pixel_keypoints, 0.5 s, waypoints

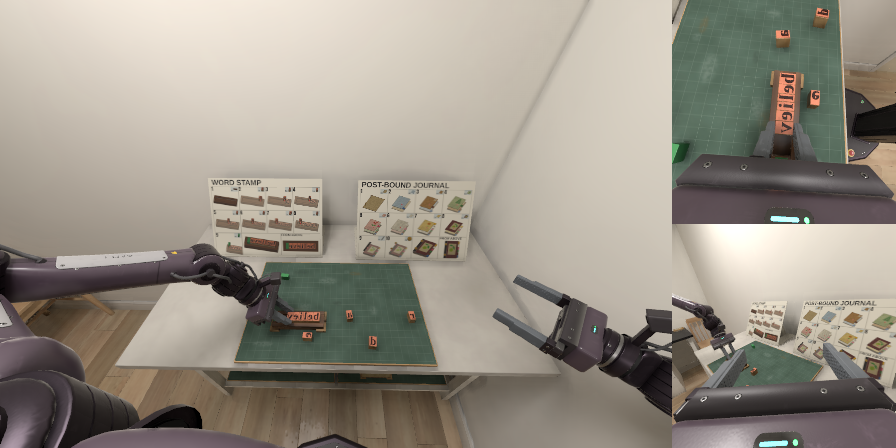R 349 146 442, -67 -42 61, 75 -40 54, 110. L -140 264 647, 54 64 54, -2 65 -76, 25. Base. Camera 1476, 0 -76 -66

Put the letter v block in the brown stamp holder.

R757676500 L421606501450650492453620510
